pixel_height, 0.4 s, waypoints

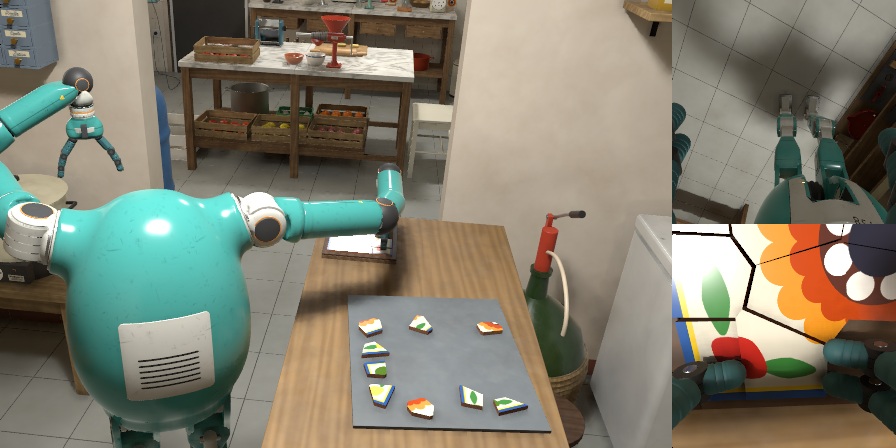R 190 966 1746, 0 100 2, 7 -2 100, 47, tips 0 -32 131, 12 32 132, -12 32 132. L -628 679 1578, 0 100 0, 95 0 32, 126, tips 0 75 145, 12 -74 147, -12 -74 147. Base. Camera 993, 2 46 89, 100 -4 0

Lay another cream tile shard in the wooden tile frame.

R383242027500500500485t500502499i500498499m500498499 L089167314 B500500500
